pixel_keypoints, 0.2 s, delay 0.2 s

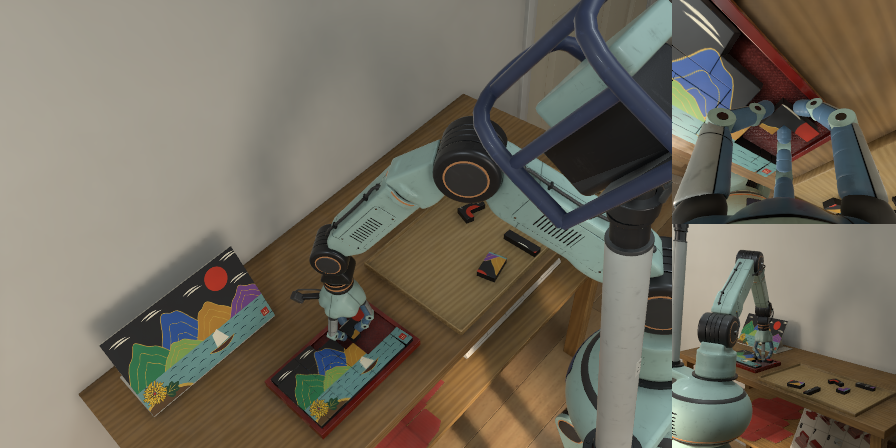R 26 219 1433, 13 68 72, 51 -67 54, 26, tips 0 -22 146, 19 10 147, -17 10 147. Base. Camera 1221, -13 -68 -73

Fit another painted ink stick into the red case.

R504601500504667498517637502t500496500i505503500m494503500 B500500500
